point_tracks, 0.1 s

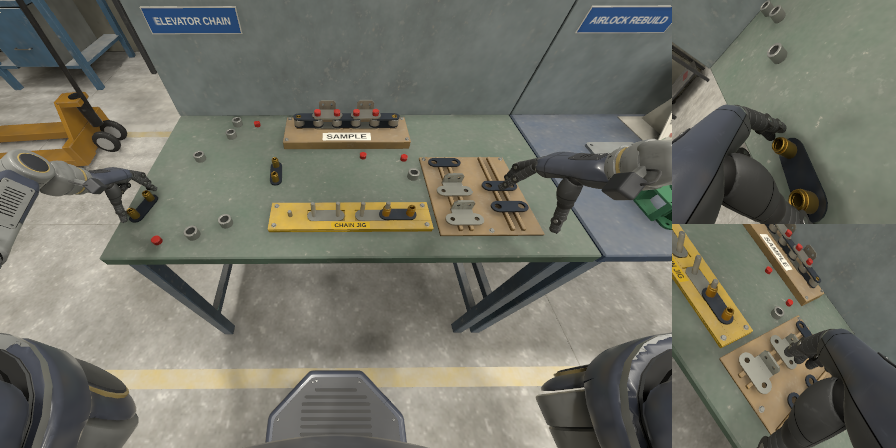R 368 -38 507, 0 58 81, -43 -74 52, 96, tips 15 -12 123, 21 106 124, 4 106 125, -13 107 122, -28 104 102. L -537 -60 721, 0 58 82, -23 79 -56, 96, tips 15 10 124, 24 -104 125, 6 -104 125, -10 -40 66, -21 -39 59. Base. Head 0 54. Camera 1434, 0 -58 -81
0: (574.6, 153.1, 0.409)
1: (554.7, 225.7, 0.477)
2: (505.1, 183.1, 0.538)
3: (0.015, -0.012, 0.123)
4: (0.021, 0.106, 0.124)
5: (0.004, 0.106, 0.125)
6: (-0.013, 0.107, 0.122)
7: (-0.028, 0.104, 0.102)
10: (105.1, 167.5, 0.623)
11: (122.0, 217.5, 0.689)
12: (149.7, 185.4, 0.754)
13: (0.015, 0.010, 0.124)
14: (0.024, -0.104, 0.125)
15: (0.006, -0.104, 0.125)
16: (-0.010, -0.040, 0.066)
17: (-0.021, -0.039, 0.059)
base: (0.000, 0.000, 0.000)
head: (0.000, 0.948)

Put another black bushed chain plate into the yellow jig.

0: (574.7, 153.3, 0.410)
1: (554.7, 225.9, 0.477)
2: (505.2, 183.3, 0.538)
10: (106.6, 169.0, 0.627)
11: (123.2, 218.6, 0.692)
12: (150.6, 186.5, 0.757)
